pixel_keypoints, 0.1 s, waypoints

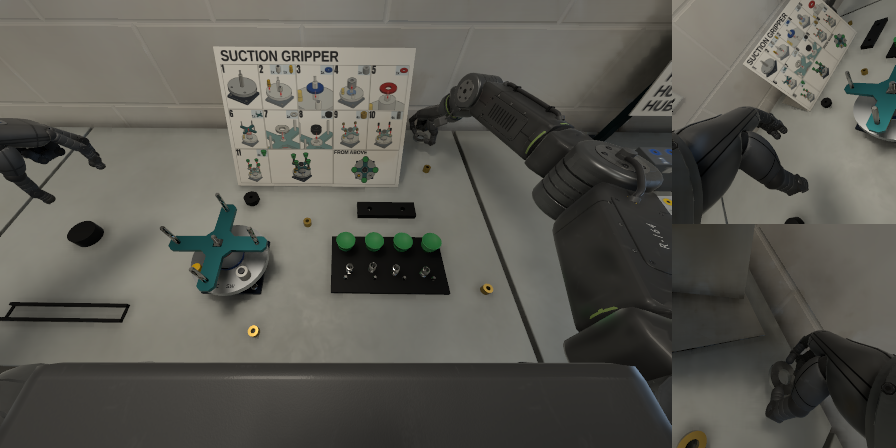R 240 -245 706, 1 54 84, -50 -72 47, 23, tips 13 15 90, 13 64 91, 5 37 56, -8 34 51, -18 33 46. L -398 -69 371, 0 54 84, -42 76 -49, 64, tips 12 -1 105, 20 -78 105, 5 -78 105, -9 -34 56, -18 -33 50. Base. Head 0 57. Camera 498, 0 -54 -84

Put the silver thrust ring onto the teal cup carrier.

R601301435590372448583363440t500503499i500497499m500500500r500501499l500501500 L142317500208462496262403503t500500500i500500500m501499500r500500500l500500500 B500500500 E498499
